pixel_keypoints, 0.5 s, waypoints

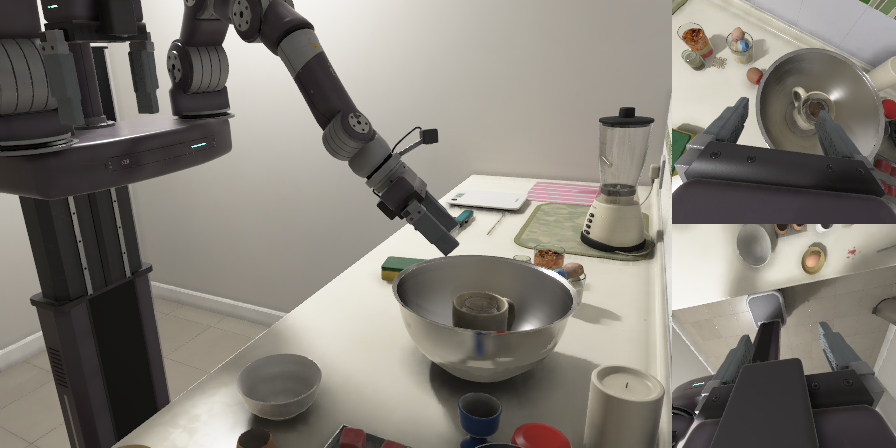R -261 -135 606, 5 95 31, -50 29 -82, 94. L 178 15 831, 72 69 7, -20 30 -93, 94. Camera 457, -5 -95 -31

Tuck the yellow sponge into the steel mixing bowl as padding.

R257160501315319500232335500 L524437692570513714569481690
